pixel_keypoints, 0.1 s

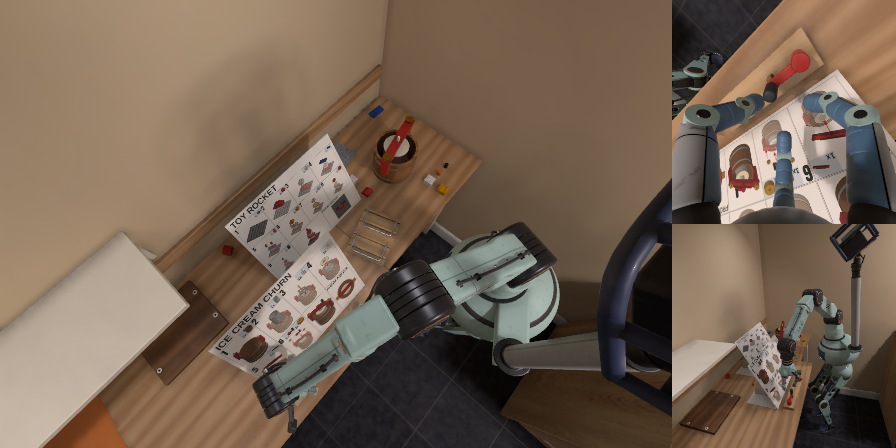R -108 426 875, 5 36 93, -93 -33 18, 46, tips 0 -31 147, 27 15 147, -27 16 147. Base. Camera 1861, -4 -37 -93

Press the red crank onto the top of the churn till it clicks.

R446755502466751503443741499t500500500i500500500m500499500 B500500500
